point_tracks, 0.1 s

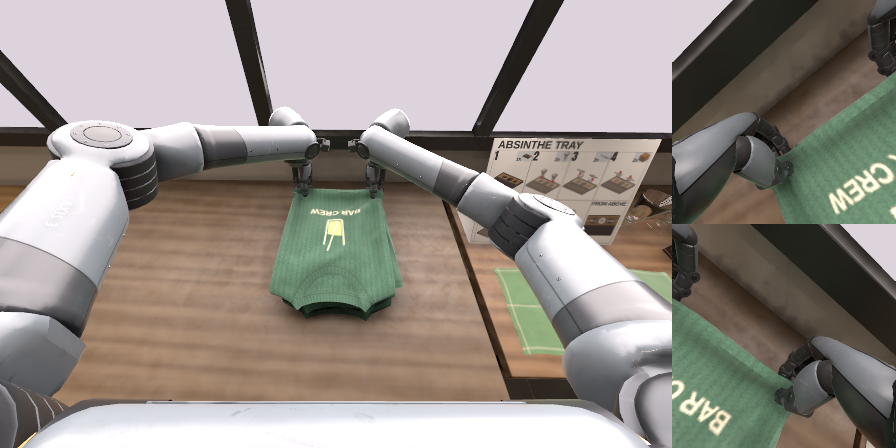R 111 -96 754, -1 90 44, 2 -44 90, 7, tips 15 37 122, 25 59 124, 6 62 124, -14 60 121. L -95 -101 755, -1 90 44, -2 44 -90, 6, tips 18 -41 122, 25 -64 124, 6 -65 124, -14 -65 121. Base. Head 0 52. Camera 621, 0 -62 -79
0: (374.0, 152.0, 0.702)
1: (371.3, 193.3, 0.742)
2: (370.3, 190.5, 0.767)
3: (0.015, 0.037, 0.122)
4: (0.025, 0.059, 0.124)
5: (0.006, 0.062, 0.124)
6: (-0.014, 0.060, 0.121)
10: (302.3, 150.6, 0.702)
11: (303.7, 191.9, 0.743)
12: (304.9, 189.1, 0.767)
13: (0.018, -0.041, 0.122)
14: (0.025, -0.064, 0.124)
15: (0.006, -0.065, 0.124)
16: (-0.014, -0.065, 0.121)
base: (0.000, 0.000, 0.000)
head: (0.001, 0.908)

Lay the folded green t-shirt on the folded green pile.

0: (373.9, 151.0, 0.702)
1: (371.8, 194.1, 0.730)
2: (369.7, 187.6, 0.783)
3: (0.018, 0.017, 0.123)
4: (0.027, 0.076, 0.124)
5: (0.006, 0.076, 0.124)
6: (-0.015, 0.071, 0.121)
10: (302.4, 149.4, 0.703)
11: (303.0, 192.5, 0.731)
12: (305.7, 185.9, 0.785)
13: (0.017, -0.015, 0.123)
14: (0.026, -0.076, 0.125)
15: (0.006, -0.076, 0.124)
16: (-0.015, -0.073, 0.121)
